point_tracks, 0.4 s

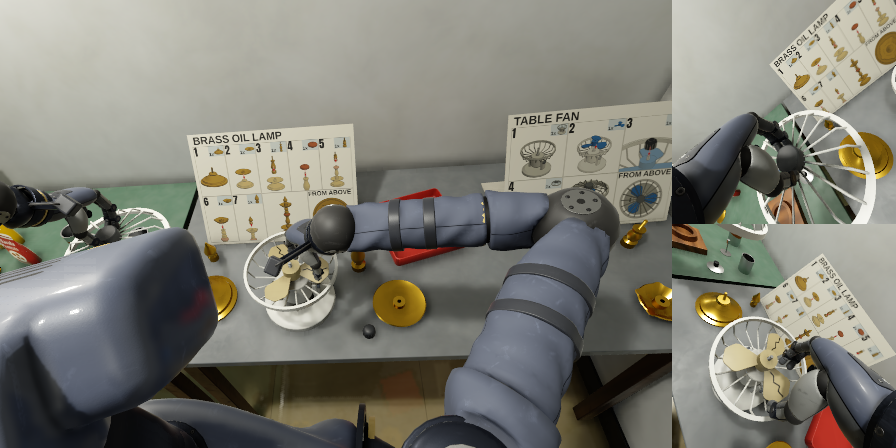R -58 80 768, 9 65 76, -58 -59 57, 55, tips 15 12 124, 24 82 125, 6 82 125, -10 40 66, -22 39 59. L -446 16 737, 9 65 76, -8 76 -64, 32, tips 15 -21 124, 24 -68 125, 7 -68 125, -10 -43 56, -22 -42 51. Camera 820, -8 -64 -76
0: (296.7, 224.2, 0.677)
1: (316.8, 274.8, 0.747)
2: (296.7, 250.8, 0.790)
3: (0.015, 0.012, 0.124)
4: (0.024, 0.082, 0.125)
5: (0.006, 0.082, 0.125)
6: (-0.010, 0.040, 0.066)
7: (-0.022, 0.039, 0.059)
10: (65.6, 187.0, 0.646)
11: (97.9, 242.2, 0.720)
12: (110.5, 221.2, 0.753)
13: (0.015, -0.021, 0.124)
14: (0.024, -0.068, 0.125)
15: (0.007, -0.068, 0.125)
16: (-0.010, -0.043, 0.056)
17: (-0.022, -0.042, 0.051)

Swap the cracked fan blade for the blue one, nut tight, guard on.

0: (274.8, 215.6, 0.697)
1: (296.8, 265.1, 0.768)
2: (277.2, 242.6, 0.809)
6: (-0.010, 0.040, 0.065)
10: (65.2, 186.6, 0.645)
11: (99.5, 238.8, 0.724)
12: (108.6, 223.7, 0.748)
13: (0.020, -0.056, 0.112)
14: (0.021, -0.048, 0.119)
15: (0.006, -0.051, 0.118)
16: (-0.010, -0.042, 0.056)
